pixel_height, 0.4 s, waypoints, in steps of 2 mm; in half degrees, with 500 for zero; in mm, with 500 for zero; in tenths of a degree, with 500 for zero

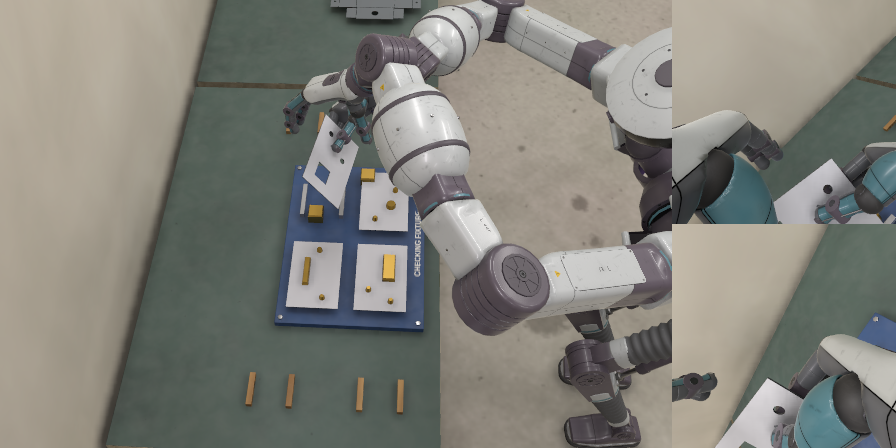R -48 1240 1131, -36 8 -93, -70 63 32, 0, tips 21 48 153, 29 65 155, 6 66 154. L -51 1160 1104, -1 100 -3, 94 0 -33, 119, tips 21 14 152, 30 -130 153, 5 -131 154. Base. Camera 2342, -3 80 60, 100 4 0

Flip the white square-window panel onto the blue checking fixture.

R334156533489478431500t502518493i500488495m500495497 L334147561499473501500t500499500i500500500m500500500 B500500500
